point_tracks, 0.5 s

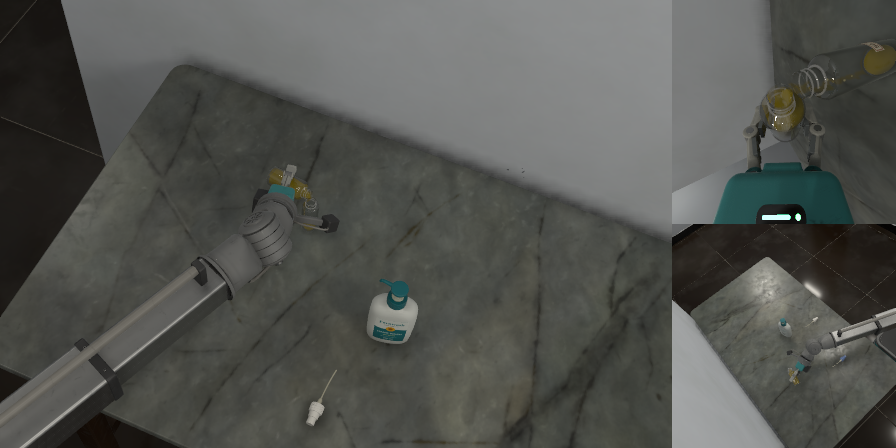R -83 -74 1558, 15 -50 85, -17 84 52, 35. Camera 1379, 7 -52 -85
0: (274.0, 214.4, 1.455)
1: (290.3, 167.4, 1.544)
2: (285.8, 194.3, 1.572)

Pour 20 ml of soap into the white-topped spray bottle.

0: (273.9, 214.6, 1.456)
1: (289.9, 169.9, 1.546)
2: (286.2, 192.0, 1.570)
